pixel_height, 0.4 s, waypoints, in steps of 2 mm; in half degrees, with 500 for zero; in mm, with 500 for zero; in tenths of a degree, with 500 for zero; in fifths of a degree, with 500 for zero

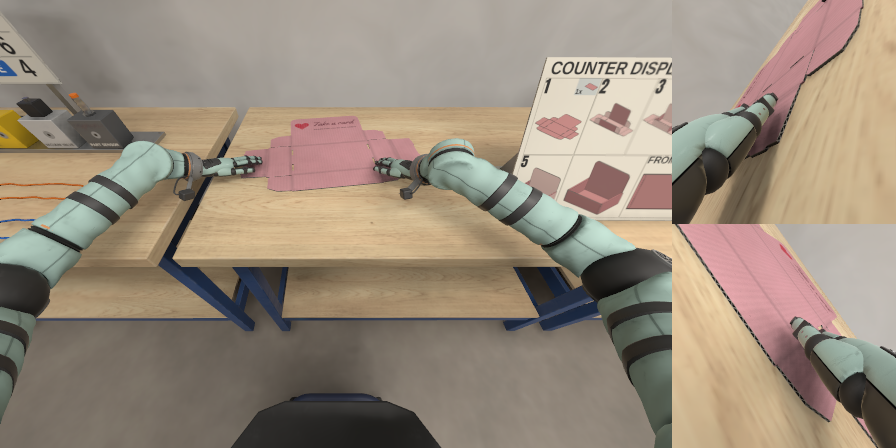R 152 413 448, -5 99 16, -38 -17 91, 24, tips 46 87 63, 23 119 83, 3 127 87. L -268 423 474, 19 96 21, -69 29 -67, 24, tips 46 -87 63, 23 -120 81, 4 -128 87. Base. Head 0 37. Camera 1252, 0 79 62, 100 0 0

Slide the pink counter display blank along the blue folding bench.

R404210417497474498486t500500500i500500499m501491508 L233201412498512501497t499500500i500500500m502507507 B500500500
